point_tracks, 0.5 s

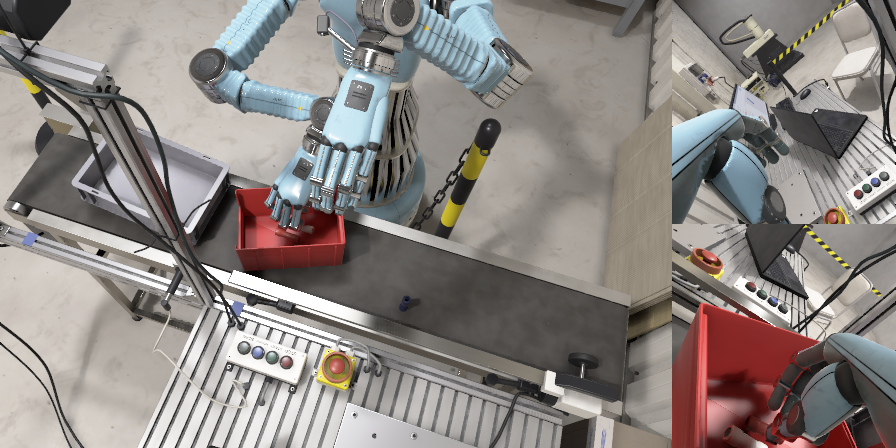R -79 -21 1219, 2 39 92, -53 79 -32, 14, tips 16 71 127, 25 102 128, 7 101 128, -12 100 123, -28 98 106. L 1 -86 849, -3 46 89, 31 -84 44, 108, tips 16 -23 126, 25 -155 127, 6 -155 127, -11 -156 122, -28 -156 103. Camera 1917, 3 -46 -89
0: (295.0, 190.1, 1.108)
1: (303.9, 207.8, 1.224)
2: (295.6, 219.6, 1.213)
3: (0.016, 0.071, 0.127)
4: (0.025, 0.102, 0.128)
5: (0.007, 0.101, 0.128)
6: (-0.012, 0.100, 0.123)
7: (-0.028, 0.098, 0.106)
10: (338.0, 120.4, 0.743)
11: (347.8, 137.1, 0.878)
12: (322.1, 202.0, 0.821)
13: (0.016, -0.023, 0.126)
14: (0.025, -0.155, 0.127)
15: (0.006, -0.155, 0.127)
16: (-0.011, -0.156, 0.122)
17: (-0.028, -0.156, 0.103)

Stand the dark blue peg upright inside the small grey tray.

0: (321.1, 184.2, 1.043)
1: (327.9, 199.7, 1.164)
2: (315.1, 223.5, 1.140)
3: (0.016, 0.060, 0.128)
4: (0.025, 0.119, 0.128)
5: (0.007, 0.119, 0.127)
6: (-0.012, 0.119, 0.123)
7: (-0.027, 0.121, 0.106)
10: (338.1, 120.3, 0.743)
11: (347.9, 137.1, 0.878)
12: (322.2, 201.9, 0.821)
